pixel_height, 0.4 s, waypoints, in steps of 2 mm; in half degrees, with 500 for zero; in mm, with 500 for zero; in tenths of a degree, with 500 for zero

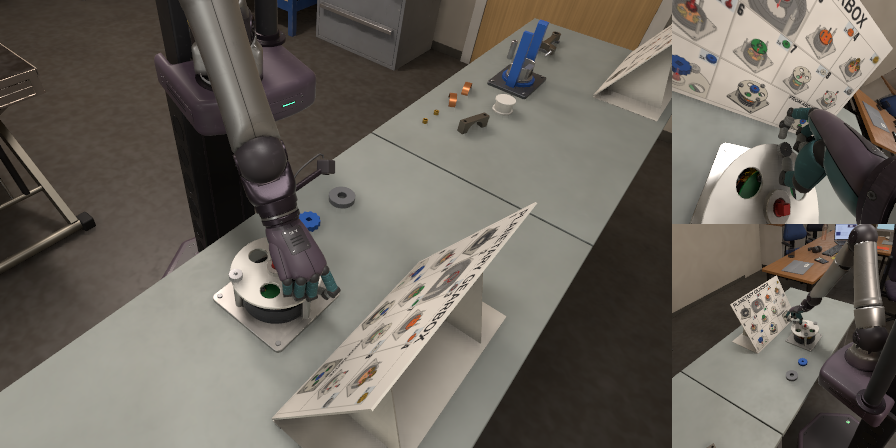R -5 652 486, 0 100 0, 56 0 -83, 11, tips 7 29 107, 28 64 109, 6 45 69, -10 42 61, -22 41 56. Base. Camera 1518, 5 71 70, 100 -7 0

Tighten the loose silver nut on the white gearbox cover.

R306289433500500500489t502511498i497489497m500500500r500500500l501500499 B500500500
